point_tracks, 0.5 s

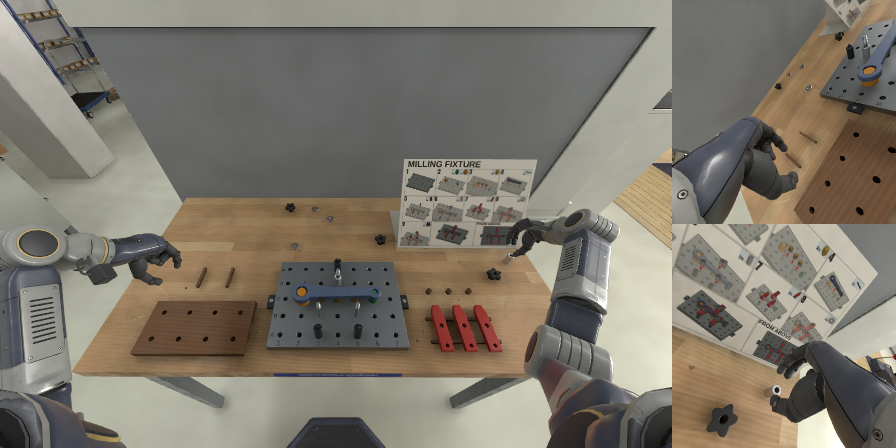R 549 71 754, -1 69 72, 20 -71 68, 32, tips 15 23 124, 23 70 125, 7 71 126, -10 40 66, -21 39 60. L -398 113 578, 0 70 72, -44 65 -63, 20, tips 15 -22 124, 15 -71 126, 6 -43 74, -10 -40 66, -21 -39 59. Base. Head 0 46. Camera 1531, 0 -70 -72
0: (537.0, 218.5, 0.668)
1: (516.0, 252.7, 0.737)
2: (511.1, 239.7, 0.772)
3: (0.015, 0.023, 0.124)
4: (0.023, 0.070, 0.125)
5: (0.007, 0.071, 0.126)
6: (-0.010, 0.040, 0.066)
7: (-0.021, 0.039, 0.060)
10: (136.1, 237.6, 0.492)
11: (158.3, 277.7, 0.565)
12: (173.2, 264.5, 0.590)
13: (0.015, -0.022, 0.124)
14: (0.015, -0.071, 0.126)
15: (0.006, -0.043, 0.074)
16: (-0.010, -0.040, 0.066)
17: (-0.021, -0.039, 0.059)
base: (0.000, 0.000, 0.000)
head: (-0.003, 0.798)

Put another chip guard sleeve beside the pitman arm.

0: (539.5, 221.9, 0.684)
1: (518.6, 255.0, 0.753)
2: (514.6, 242.2, 0.788)
3: (0.014, 0.024, 0.124)
6: (-0.010, 0.040, 0.065)
10: (135.9, 237.6, 0.491)
11: (158.2, 277.8, 0.565)
12: (173.1, 264.6, 0.590)
17: (-0.022, -0.039, 0.059)
